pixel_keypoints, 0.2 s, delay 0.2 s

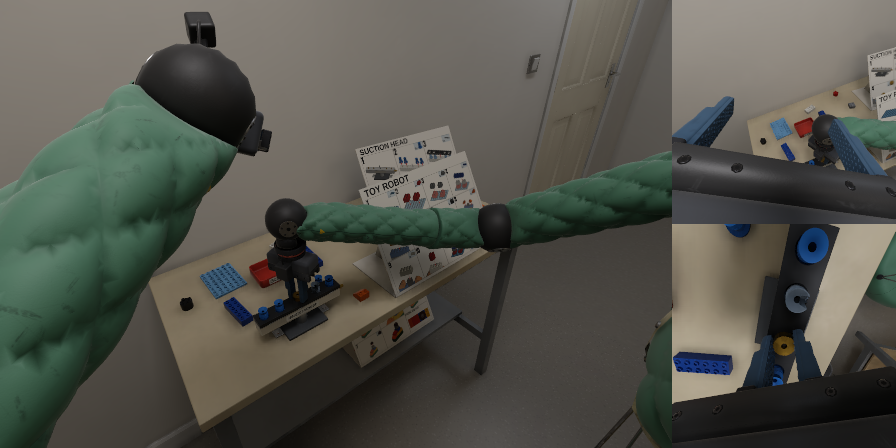R -91 168 838, 6 86 51, 88 20 -44, 22. L -167 -125 475, -28 -15 95, 94 18 30, 110. Base. Camera 660, -6 -85 -52

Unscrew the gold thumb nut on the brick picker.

R455543499457606485465601514 L370344499425379499324343499 B500500500
